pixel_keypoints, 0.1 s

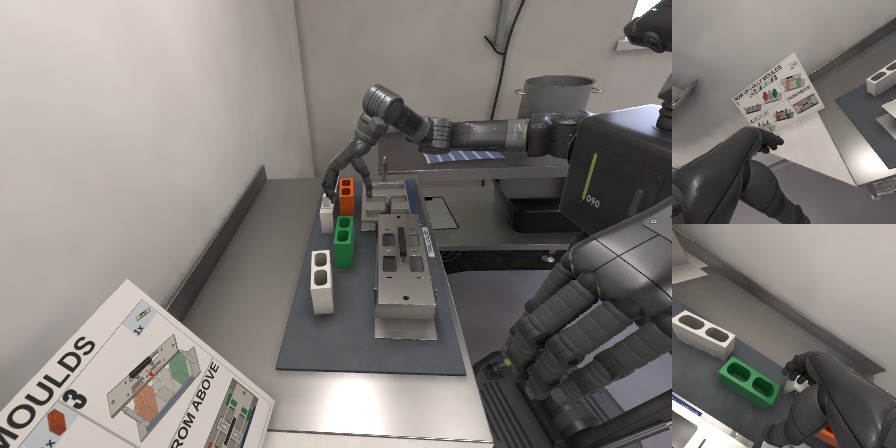R 37 -71 825, 18 90 40, -98 13 15, 74, tips 15 2 125, 21 91 125, 4 91 125, -12 93 122, -27 93 108. L 199 93 261, 8 84 54, 99 -12 5, 96, tips 15 12 123, 21 -106 124, 4 -106 125, -13 -107 122, -28 -104 102. Base. Camera 534, -8 -84 -54

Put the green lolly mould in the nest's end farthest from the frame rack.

R502408473527475492487479490t500500500i500501500m500500500r500500500l500500500 L817479503819660501679691501
